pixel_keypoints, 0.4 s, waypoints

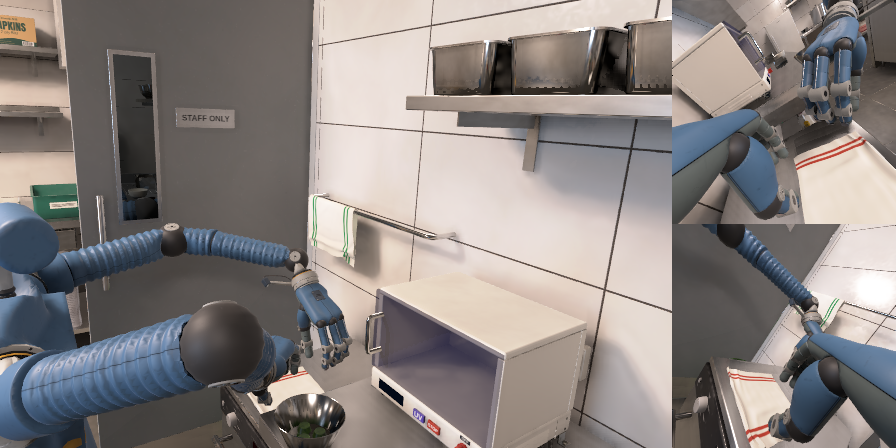R -175 437 1291, 6 76 65, 20 -64 74, 70, tips 26 27 198, 37 123 200, 7 123 200, -22 123 194. L -55 410 1454, 2 99 15, -63 -10 77, 70, tips 26 -27 198, 37 -123 200, 7 -123 200, -22 -123 193. Camera 859, 4 -97 -23

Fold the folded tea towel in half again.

R429680560431748533430711545t500500500m500500500r500501500 L479648501473694503486710506t500500500i500500500m500500500r500500500
